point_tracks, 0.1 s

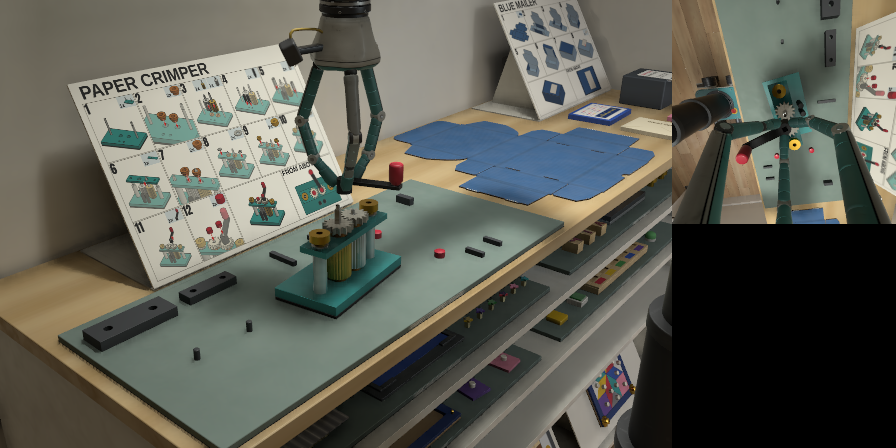R 10 -57 921, 0 91 41, -19 -41 89, 14, tips 0 -12 198, 12 7 199, -12 8 199. Base. Camera 485, -1 -92 -40
0: (343.7, 84.1, 0.871)
1: (346.0, 182.7, 0.906)
2: (340.6, 173.3, 0.936)
3: (0.000, -0.012, 0.198)
4: (0.012, 0.007, 0.199)
5: (-0.012, 0.008, 0.199)
base: (0.000, 0.000, 0.000)

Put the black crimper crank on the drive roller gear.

0: (340.2, 88.4, 0.871)
1: (341.6, 184.9, 0.911)
2: (338.4, 179.2, 0.929)
3: (0.000, 0.001, 0.194)
4: (-0.009, -0.004, 0.190)
5: (0.009, -0.003, 0.190)
